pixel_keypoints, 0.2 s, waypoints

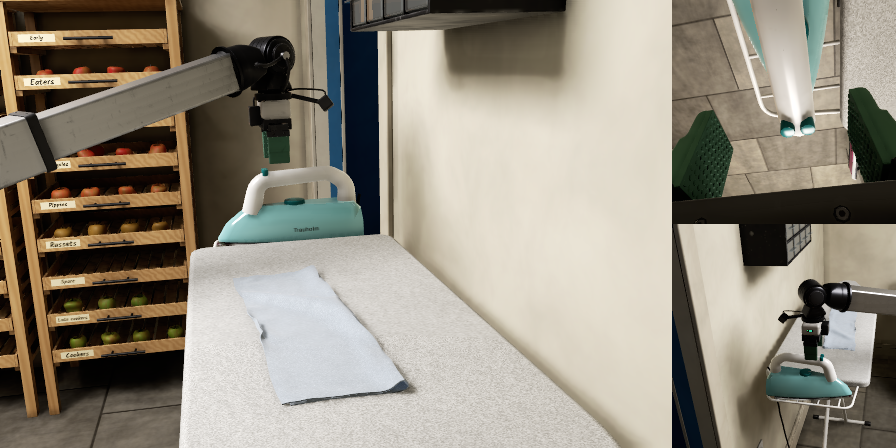R -115 -135 1290, 3 97 23, 21 22 -95, 80. Camera 1201, -3 -97 -23

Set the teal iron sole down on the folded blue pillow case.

R450318505450406506458417506
